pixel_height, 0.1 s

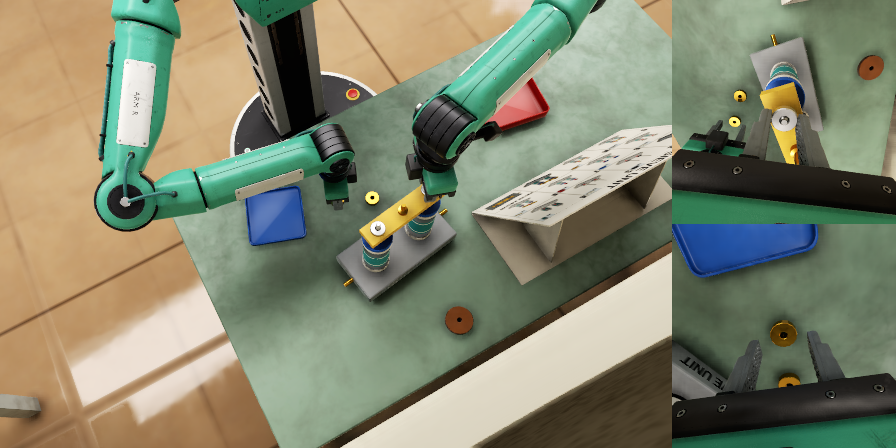R -49 1110 499, 0 100 0, -11 0 99, 50. L 125 903 414, 0 100 0, 16 0 -99, 27. Base. Camera 1155, -4 93 36, 100 5 0

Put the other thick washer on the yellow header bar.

R336193045500500500500 L426188248500500500487 B500500500
